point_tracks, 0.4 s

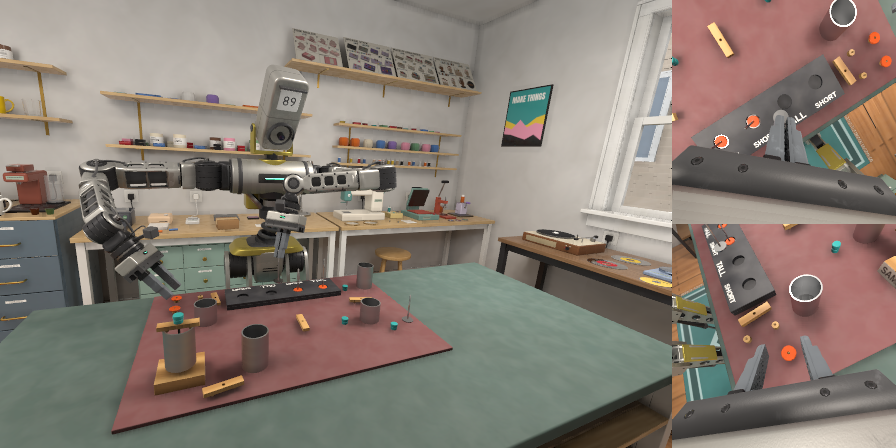R -418 164 781, 62 74 26, 13 23 -96, 45. L -167 88 906, -18 98 -10, -93 -14 35, 3. Base. Camera 1269, 6 -97 -22
0: (132.5, 254.0, 0.750)
1: (174.6, 282.6, 0.812)
2: (164.8, 293.6, 0.750)
10: (286.5, 213.0, 0.918)
11: (275.0, 252.1, 0.910)
12: (281.6, 253.5, 0.902)
base: (0.000, 0.000, 0.000)

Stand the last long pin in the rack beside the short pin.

0: (131.4, 254.5, 0.748)
1: (173.5, 283.3, 0.810)
2: (163.9, 294.0, 0.750)
10: (286.1, 213.4, 0.920)
11: (275.0, 252.6, 0.912)
12: (280.8, 253.7, 0.905)
